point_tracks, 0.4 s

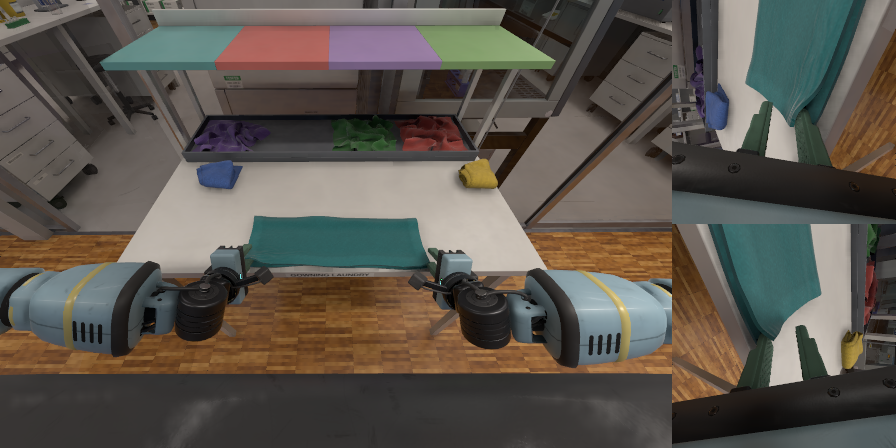R 233 83 577, 0 -30 95, 0 -95 -30, 26. L -216 75 585, 0 -30 95, 0 95 30, 26. Base. Head 0 52. Camera 1335, 0 -62 -78
0: (455.6, 284.9, 0.463)
1: (430.7, 266.3, 0.584)
2: (432.9, 248.8, 0.570)
10: (224.6, 279.8, 0.471)
11: (247.3, 262.4, 0.592)
12: (245.2, 245.1, 0.578)
base: (0.000, 0.000, 0.000)
head: (-0.001, 0.899)

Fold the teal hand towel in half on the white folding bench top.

0: (457.5, 288.1, 0.455)
1: (431.8, 268.6, 0.577)
2: (434.1, 250.8, 0.563)
10: (222.3, 283.5, 0.462)
11: (245.8, 265.1, 0.583)
12: (243.6, 247.5, 0.569)
head: (-0.001, 0.898)
